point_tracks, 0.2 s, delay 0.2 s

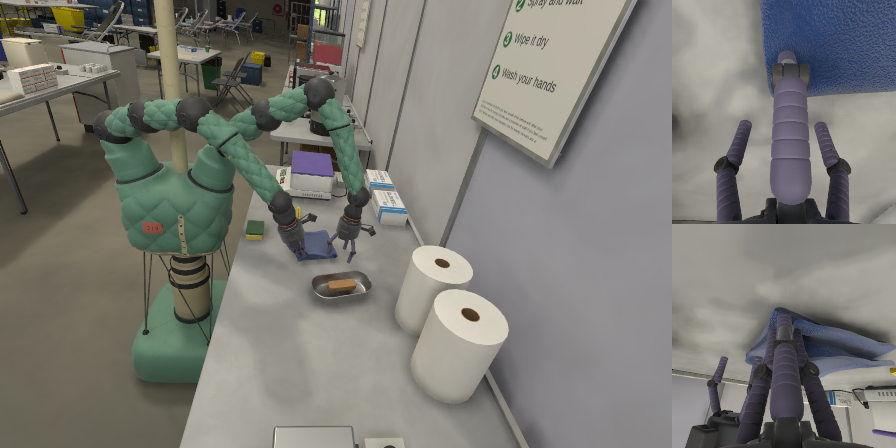R -127 109 1209, 20 72 66, -95 -3 32, 11. L 17 111 1255, -24 83 49, -62 -53 58, 82. Camera 759, 14 -84 -52
0: (290.2, 229.7, 1.129)
1: (303.7, 253.6, 1.204)
2: (295.8, 253.0, 1.214)
10: (348.0, 226.0, 1.196)
11: (331.3, 244.9, 1.285)
12: (348.4, 260.7, 1.225)

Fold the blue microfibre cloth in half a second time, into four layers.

0: (288.9, 226.8, 1.121)
1: (305.3, 251.3, 1.192)
2: (291.7, 250.4, 1.209)
10: (348.0, 226.1, 1.196)
11: (331.3, 245.0, 1.285)
12: (348.4, 260.7, 1.226)
